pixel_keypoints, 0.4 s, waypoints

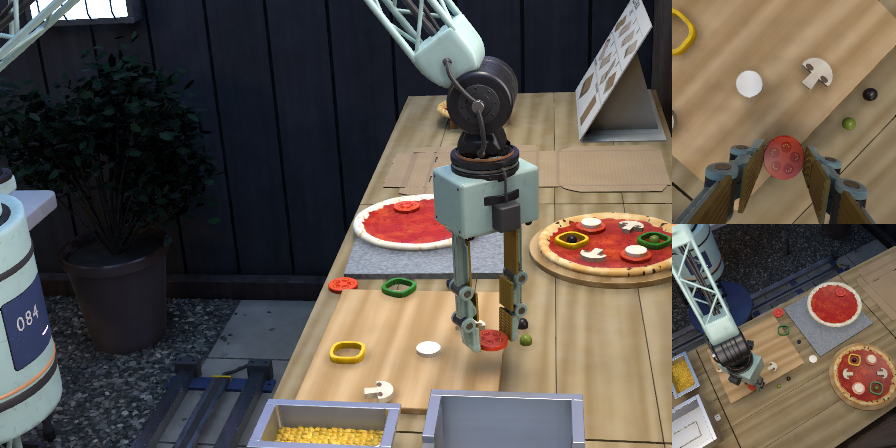R 217 145 1435, 9 92 39, 91 -23 34, 48. Camera 780, -8 -92 -39

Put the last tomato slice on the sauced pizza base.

R631441576615558575651543573
